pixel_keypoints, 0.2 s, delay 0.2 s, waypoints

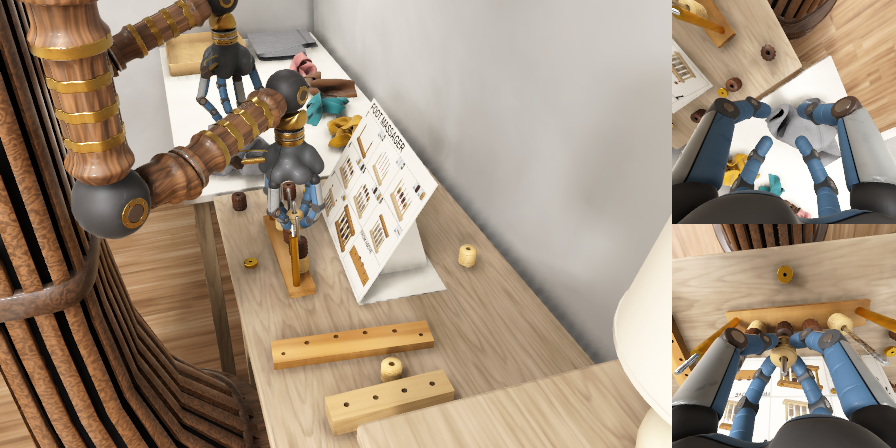R -89 -16 1301, 1 83 56, 56 -47 69, 31, tips 0 -25 179, 24 0 179, -1 26 179, -26 0 178. L -257 -279 1523, 1 83 56, -88 27 -38, 59, tips 0 39 179, 39 0 179, 0 -39 179, -39 0 179. Base. Camera 836, -2 -83 -56

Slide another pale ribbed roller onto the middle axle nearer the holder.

R455433512454511516464499508t500513494i483502491m502481490r517500492 L392264499382339499413329500t500500501i500500499m500500499r500500499 B500500500
